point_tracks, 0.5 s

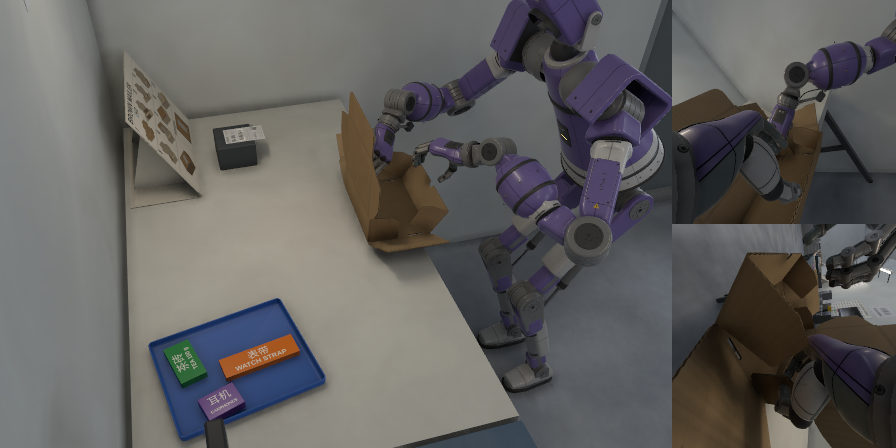R 74 -144 1758, -69 63 36, 18 63 -76, 0, tips 17 36 106, 20 50 108, 6 45 63, -10 43 56. L 250 -144 1657, -32 53 78, 70 69 -18, 55, tips 15 -12 124, 21 -82 126, 4 -82 125, -12 -83 122. Base. Camera 1063, 0 -77 -64
0: (392.6, 141.7, 1.715)
1: (360.8, 169.2, 1.765)
2: (362.4, 173.2, 1.750)
3: (0.017, 0.036, 0.106)
4: (0.020, 0.050, 0.108)
5: (0.006, 0.045, 0.063)
6: (-0.010, 0.043, 0.056)
10: (452.1, 138.6, 1.564)
11: (441.0, 177.6, 1.650)
12: (420.1, 158.2, 1.664)
13: (0.015, -0.012, 0.124)
14: (0.021, -0.082, 0.126)
15: (0.004, -0.082, 0.125)
16: (-0.012, -0.083, 0.122)
base: (0.000, 0.000, 0.000)

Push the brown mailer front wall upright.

0: (391.6, 143.1, 1.718)
1: (360.0, 170.4, 1.769)
2: (361.5, 174.5, 1.754)
3: (0.020, 0.046, 0.102)
4: (0.021, 0.040, 0.101)
10: (441.9, 153.0, 1.589)
11: (430.6, 190.0, 1.678)
12: (409.8, 170.6, 1.688)
